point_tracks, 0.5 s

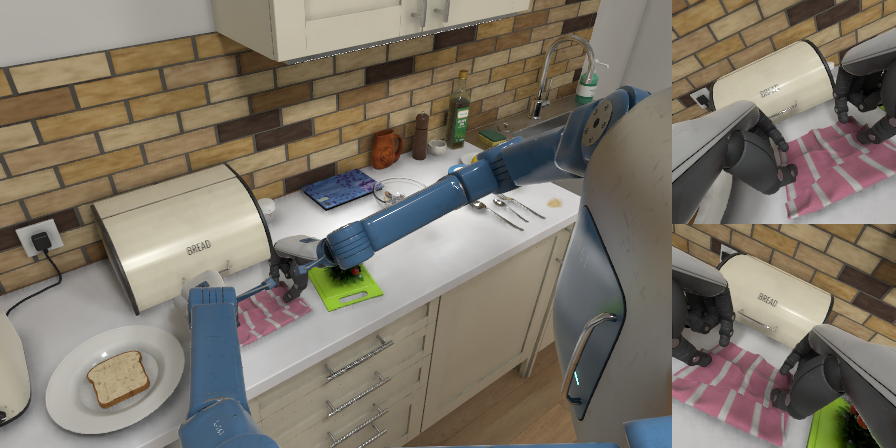R -132 159 1209, -30 77 56, -59 -61 53, 15, tips 22 41 175, 22 93 177, 9 61 104, -14 57 93, -30 56 84. L -251 210 1137, 10 60 80, 59 61 -53, 14, tips 22 -41 176, 23 -91 177, 9 -62 104, -14 -57 93, -30 -56 84. Camera 1765, -2 -82 -58
0: (293.8, 251.6, 1.141)
1: (285.2, 292.4, 1.200)
2: (277.7, 282.7, 1.218)
3: (0.022, 0.041, 0.175)
4: (0.022, 0.093, 0.177)
5: (0.009, 0.061, 0.104)
6: (-0.014, 0.057, 0.093)
7: (-0.030, 0.056, 0.084)
10: (211.1, 288.3, 1.041)
11: (230.2, 319.0, 1.128)
12: (223.3, 308.5, 1.146)
13: (0.022, -0.041, 0.176)
14: (0.023, -0.091, 0.177)
15: (0.009, -0.062, 0.104)
16: (-0.014, -0.057, 0.093)
17: (-0.030, -0.056, 0.084)

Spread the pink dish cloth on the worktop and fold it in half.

0: (294.0, 254.2, 1.145)
1: (286.4, 296.1, 1.201)
2: (276.8, 283.6, 1.224)
3: (0.021, 0.033, 0.177)
4: (0.021, 0.097, 0.178)
5: (0.009, 0.062, 0.105)
6: (-0.014, 0.057, 0.094)
10: (211.7, 291.1, 1.045)
11: (231.3, 322.7, 1.130)
12: (222.7, 309.6, 1.152)
13: (0.021, -0.035, 0.176)
14: (0.022, -0.097, 0.178)
15: (0.009, -0.062, 0.106)
16: (-0.014, -0.057, 0.094)
17: (-0.030, -0.056, 0.085)
